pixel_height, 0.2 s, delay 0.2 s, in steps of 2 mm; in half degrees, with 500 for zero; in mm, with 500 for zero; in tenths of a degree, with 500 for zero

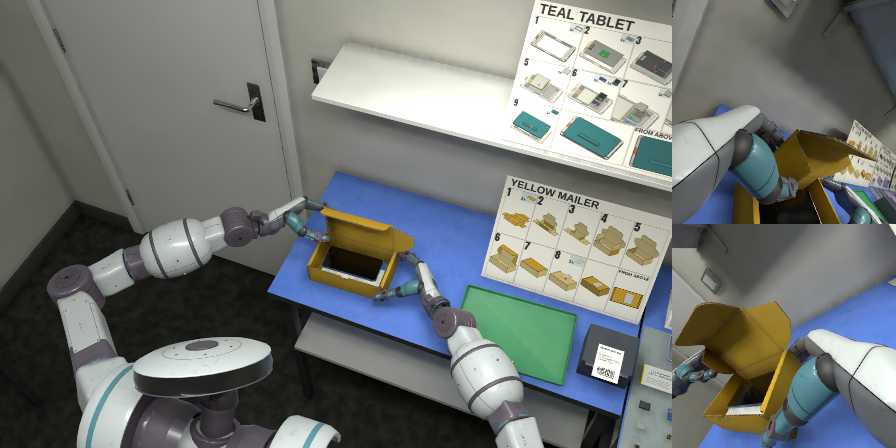R 40 1646 1084, -88 34 33, 35 0 94, 119, tips 21 -8 153, 30 137 149, 6 134 154. L -115 1562 1196, 87 34 -34, -37 0 -93, 46, tips 21 -24 153, 29 -91 155, 6 -91 154. Base. Camera 2487, -5 79 61, 100 6 0

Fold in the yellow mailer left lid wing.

R386276420500501500489t501530504i499487504m499484502 L329226463500500500499t501500501i500500500 B500500500
